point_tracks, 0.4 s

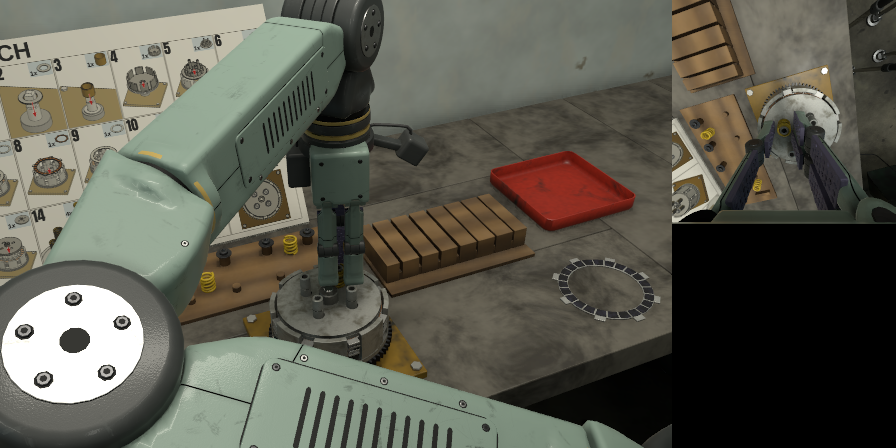R 3 37 706, 2 82 57, 10 56 -82, 24. Base. Camera 538, -3 -82 -57
0: (335.5, 157.3, 0.637)
1: (336.0, 246.2, 0.723)
2: (340.4, 271.6, 0.688)
base: (0.000, 0.000, 0.000)

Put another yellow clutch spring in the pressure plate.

0: (321.3, 128.1, 0.655)
1: (322.4, 217.4, 0.742)
2: (329.6, 242.6, 0.704)
